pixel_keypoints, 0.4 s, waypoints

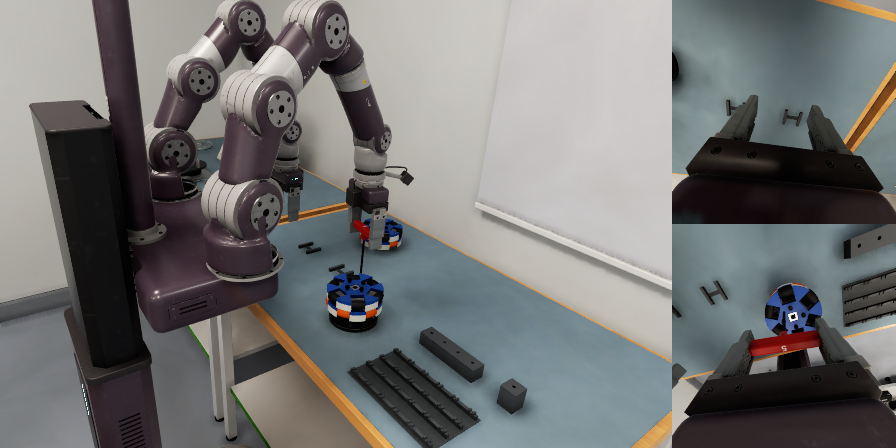R 64 25 1084, -5 91 41, 45 38 -81, 83. L -136 -34 1301, -5 91 40, -57 -36 74, 70. Base. Camera 669, 4 -91 -41

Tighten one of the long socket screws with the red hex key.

R533451493519514490541539497 L449417500 B500500500
